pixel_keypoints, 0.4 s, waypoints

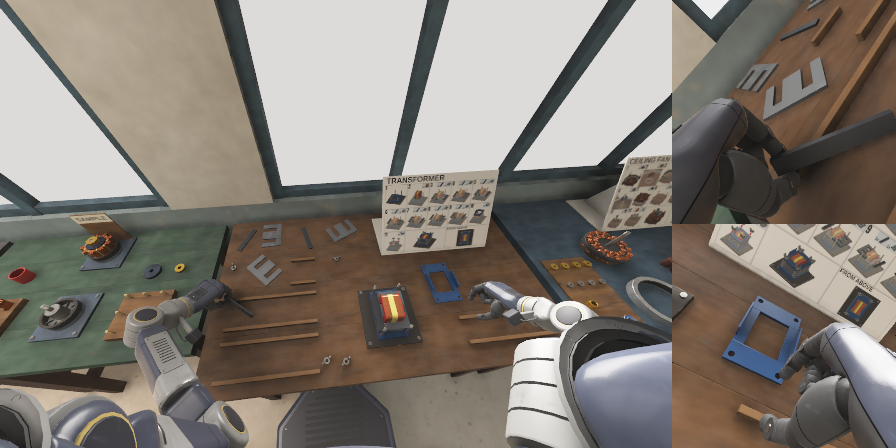R 412 242 657, -18 65 74, -8 -76 65, 24, tips 15 20 124, 15 74 125, 6 43 74, -10 41 66, -21 39 59. L -358 248 737, 11 47 87, -43 81 -39, 0, tips 15 -38 123, 17 -53 123, 7 -44 68, -9 -40 60, -21 -40 54. Base. Camera 1543, 0 -65 -76

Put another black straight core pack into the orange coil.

R668595500643634495634608504t499500500i500500500m500500500r500500500l500500500 L369599501388618497394604504t500511502i498486502m500500505r499500505l500501504 B500500500
